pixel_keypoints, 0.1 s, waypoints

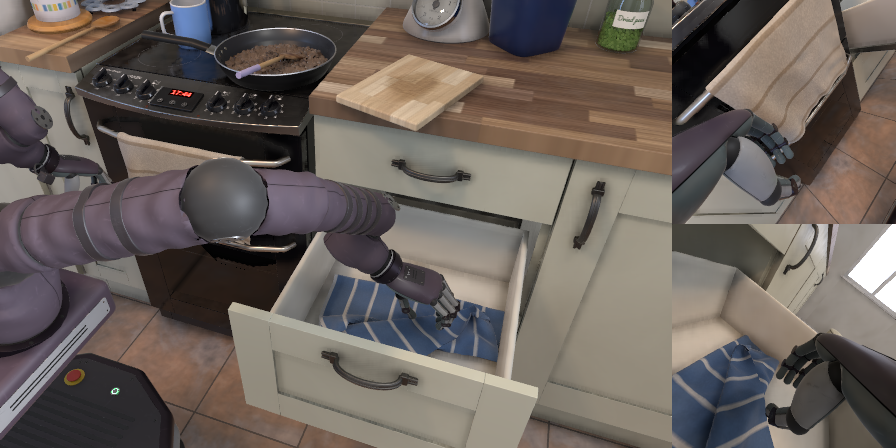R 178 178 1064, 20 74 64, 96 -4 -26, 37, tips 15 16 139, 20 68 141, 4 68 140, -13 68 136, -27 71 121. L -547 -34 1215, 0 77 64, -66 48 -58, 25, tips 15 -22 140, 21 -61 141, 4 -62 141, -13 -62 136, -27 -65 120. Camera 1391, 0 -77 -64

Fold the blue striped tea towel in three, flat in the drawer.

R547610480535667483560680478t500500500i500500500m501500500l499500500 L243410500249484498269469501t500500500i500500500m500500500l500500501
